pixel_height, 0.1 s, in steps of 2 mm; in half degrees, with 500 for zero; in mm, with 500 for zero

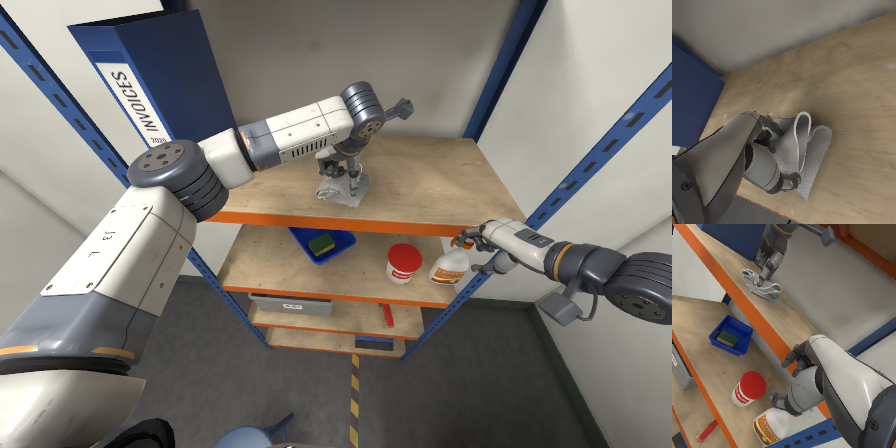R 270 378 260, -15 94 31, -39 -35 85, 25, tips 15 19 124, 15 75 125, 6 43 74, -10 40 66, -21 39 59. L 22 336 440, 11 99 -4, 47 -8 -88, 42, tips 15 -11 125, 15 -92 123, 6 -43 74, -10 -40 66, -21 -39 59. Camera 1665, 0 74 67, 100 0 0

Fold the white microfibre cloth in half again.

R468254643500500500499t500500500i500499500m500500500r500500500l501500499 L345183664500500500497t500500500i500508502m500500499r500500500l501500499
